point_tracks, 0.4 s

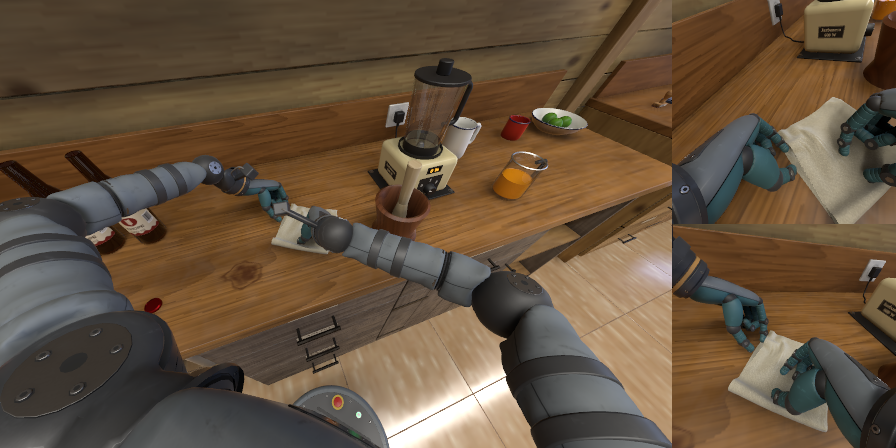R -89 27 592, -49 48 73, 18 -76 62, 13, tips 15 27 124, 15 66 125, 6 44 74, -10 41 66, -21 39 60. L -155 -30 647, 33 78 53, -43 63 -65, 12, tips 15 -27 124, 16 -63 125, 7 -44 74, -10 -40 66, -21 -39 60. Camera 489, 0 -65 -76
0: (321.5, 209.1, 0.504)
1: (299.8, 238.2, 0.581)
2: (303.1, 228.3, 0.602)
3: (0.015, 0.027, 0.124)
4: (0.015, 0.066, 0.125)
5: (0.006, 0.044, 0.074)
6: (-0.010, 0.041, 0.066)
7: (-0.021, 0.039, 0.060)
10: (260.2, 175.5, 0.583)
11: (278.2, 215.9, 0.637)
12: (284.6, 209.3, 0.657)
13: (0.015, -0.027, 0.124)
14: (0.016, -0.063, 0.125)
15: (0.007, -0.044, 0.074)
16: (-0.010, -0.040, 0.066)
17: (-0.021, -0.039, 0.060)

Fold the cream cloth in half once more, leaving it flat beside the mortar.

0: (321.4, 209.1, 0.504)
1: (299.7, 238.2, 0.581)
2: (303.0, 228.3, 0.602)
4: (0.015, 0.067, 0.125)
5: (0.006, 0.044, 0.075)
10: (261.5, 175.2, 0.585)
11: (278.9, 215.7, 0.638)
12: (285.9, 208.6, 0.661)
14: (0.014, -0.070, 0.126)
